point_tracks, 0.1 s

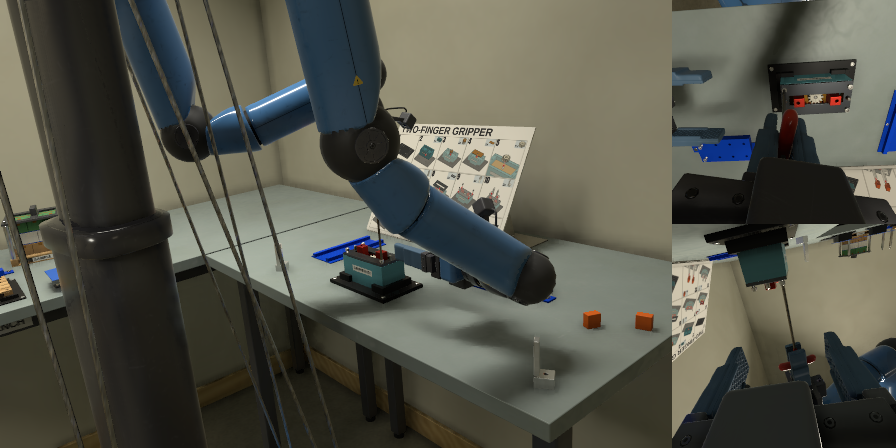R 148 38 990, -55 -17 82, -83 23 -51, 80. L 74 -47 1055, 11 96 27, -38 -21 90, 16. Base. Camera 1238, -10 -96 -27
0: (472.3, 260.3, 0.892)
1: (441.6, 237.7, 1.016)
2: (398.1, 252.1, 0.964)
10: (369.2, 132.6, 1.023)
11: (371.0, 196.0, 1.071)
12: (379.5, 199.3, 1.039)
base: (0.000, 0.000, 0.000)

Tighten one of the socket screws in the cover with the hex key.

0: (472.3, 260.1, 0.892)
1: (441.5, 237.5, 1.016)
2: (398.0, 252.0, 0.964)
10: (368.8, 131.4, 1.023)
11: (371.7, 195.2, 1.067)
12: (378.4, 197.8, 1.041)
